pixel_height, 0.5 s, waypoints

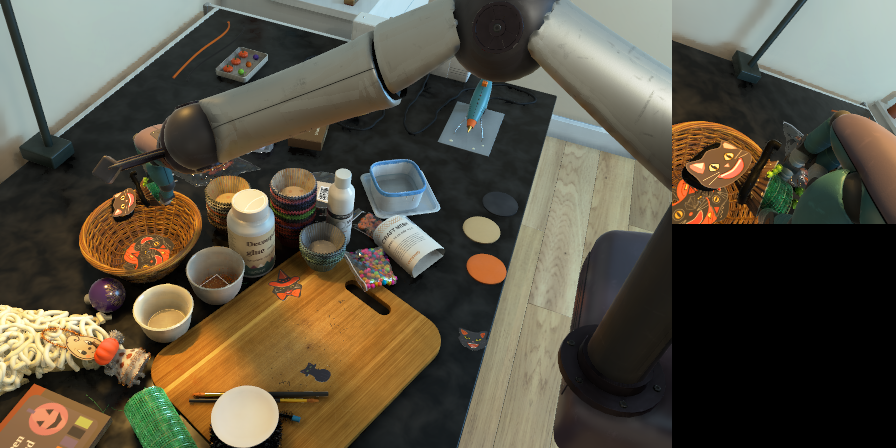R -222 622 691, -9 98 15, -54 -18 82, 15, tips 16 25 124, 16 64 126, 6 45 62, -10 43 56, -22 42 51. Camera 793, 4 70 71, 100 -6 0

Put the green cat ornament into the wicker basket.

R157224063502489503485t503522494i503478492m500500500r500500500l500500500
